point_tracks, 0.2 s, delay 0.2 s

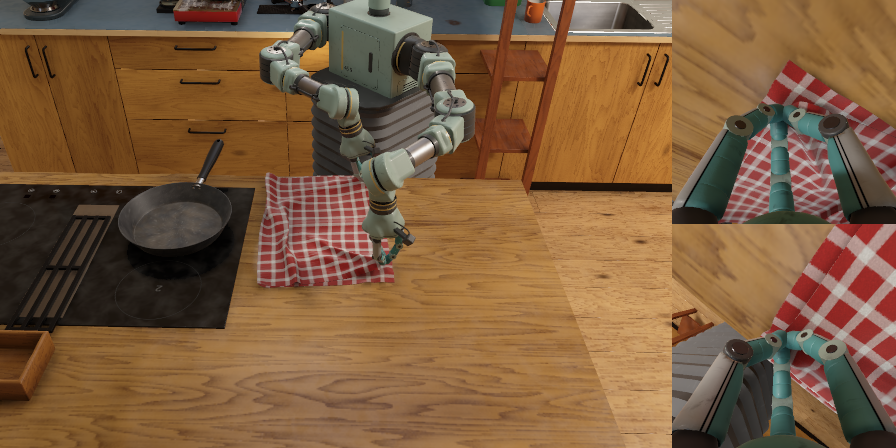R 87 -133 1692, 30 73 61, -95 29 11, 0, tips 0 -3 146, 3 6 146, -8 2 147. L 111 80 1424, 6 78 62, -42 58 -69, 0, tips 0 5 146, 5 -3 148, -3 -8 146. Camera 980, 1 -79 -62
0: (354.4, 139.9, 1.618)
1: (369.7, 174.1, 1.691)
2: (362.9, 176.2, 1.693)
3: (0.000, -0.003, 0.146)
4: (0.003, 0.006, 0.146)
5: (-0.008, 0.002, 0.147)
10: (382.1, 217.0, 1.349)
11: (380.9, 260.0, 1.417)
12: (384.1, 254.7, 1.431)
13: (0.000, 0.005, 0.146)
14: (0.005, -0.003, 0.148)
15: (-0.003, -0.008, 0.146)

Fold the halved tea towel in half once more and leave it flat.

0: (359.4, 144.6, 1.629)
1: (383.7, 175.2, 1.699)
2: (359.4, 183.1, 1.707)
3: (0.000, 0.029, 0.120)
4: (-0.032, -0.019, 0.107)
5: (0.031, -0.017, 0.108)
10: (388.0, 222.1, 1.359)
11: (383.4, 271.5, 1.409)
12: (394.3, 252.4, 1.458)
13: (0.000, -0.027, 0.121)
14: (-0.034, 0.020, 0.105)
15: (0.030, 0.018, 0.108)
